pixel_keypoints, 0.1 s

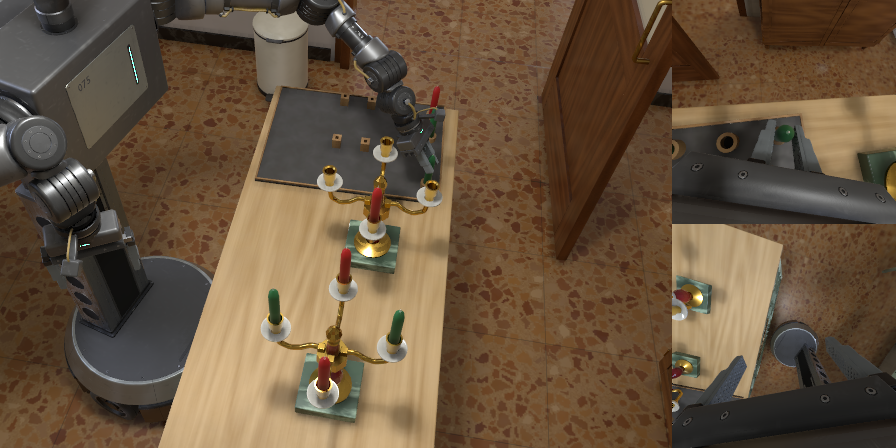R -398 79 1134, -4 61 79, -94 25 -23, 110. L 247 -154 1756, 48 71 51, -44 70 -56, 24. Base. Camera 2200, 4 -61 -79

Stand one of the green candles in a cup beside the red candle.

R245504500303553500224584500 L574356500591415502595405497 B500500500
